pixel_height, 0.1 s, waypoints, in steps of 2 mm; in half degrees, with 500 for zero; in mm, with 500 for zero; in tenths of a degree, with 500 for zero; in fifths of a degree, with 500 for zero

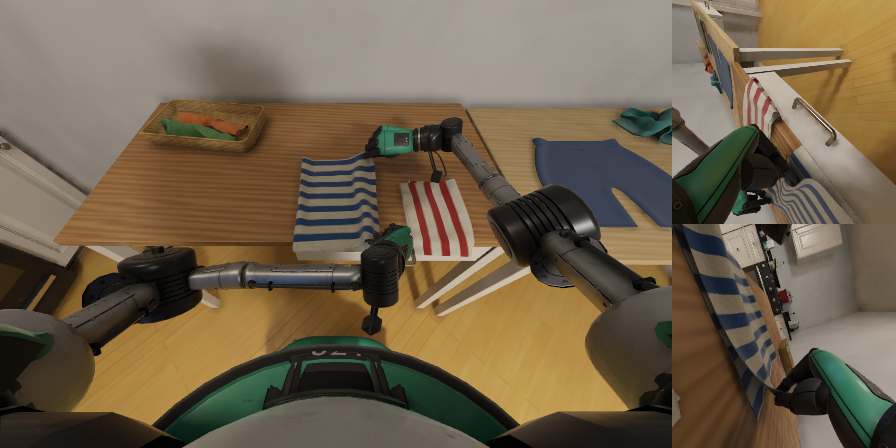R 97 454 538, -51 72 47, -86 -42 -29, 0, tips 13 40 126, 16 53 126, 6 45 63, -10 43 56, -22 42 51. L 92 460 252, -33 62 71, -94 -31 -16, 0, tips 7 -51 122, 20 -35 119, 6 -47 62, -10 -43 56, -22 -42 51. Base. Head 0 52. Camera 1317, 0 84 54, 100 0 0

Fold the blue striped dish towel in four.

R368157426500499502501t504524492i504478490m500500500r499498501l501499500 L376242423503498501500t510488496i501503498m500502500r500500500l500500500 B500500500 E505497
